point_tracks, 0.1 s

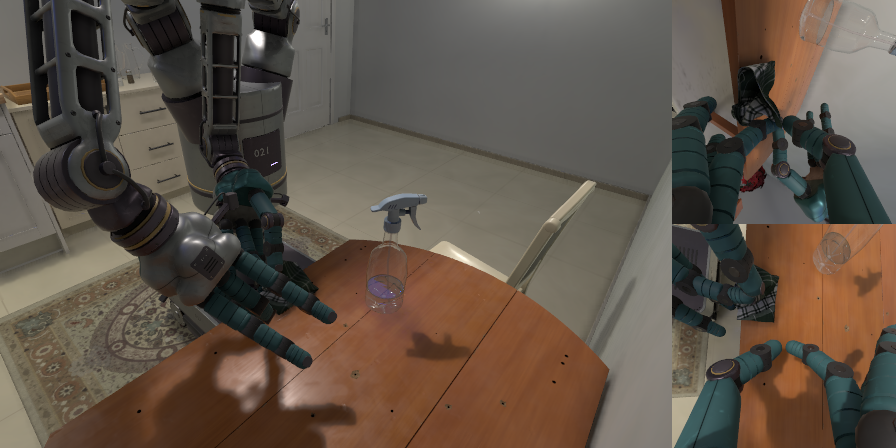R -146 154 682, 44 61 66, 75 15 -64, 5, tips 0 -18 232, 37 160 210, 0 15 235, -37 161 210. L -133 80 777, 43 78 -46, 50 -63 -60, 0, tips 0 12 233, 37 -124 233, 0 -15 237, -37 -124 233. Camera 1354, 2 -85 -53
0: (209.3, 274.0, 0.603)
1: (249.3, 306.7, 0.690)
2: (258.0, 310.8, 0.674)
3: (0.000, -0.018, 0.232)
4: (0.037, 0.160, 0.210)
5: (0.000, 0.015, 0.235)
6: (-0.037, 0.161, 0.210)
10: (250.4, 216.9, 0.832)
11: (271.8, 259.2, 0.771)
12: (267.9, 264.8, 0.783)
13: (0.000, 0.012, 0.233)
14: (0.037, -0.124, 0.233)
15: (0.000, -0.015, 0.237)
16: (-0.037, -0.124, 0.233)

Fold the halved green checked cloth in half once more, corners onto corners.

0: (209.4, 273.9, 0.603)
1: (249.4, 306.6, 0.690)
2: (258.1, 310.7, 0.674)
4: (0.037, 0.165, 0.205)
5: (0.000, 0.016, 0.235)
6: (-0.037, 0.165, 0.205)
10: (248.1, 224.0, 0.833)
11: (268.0, 267.4, 0.772)
12: (266.3, 272.4, 0.787)
13: (0.000, -0.003, 0.226)
14: (0.037, -0.123, 0.232)
15: (0.000, 0.010, 0.226)
16: (-0.037, -0.123, 0.233)
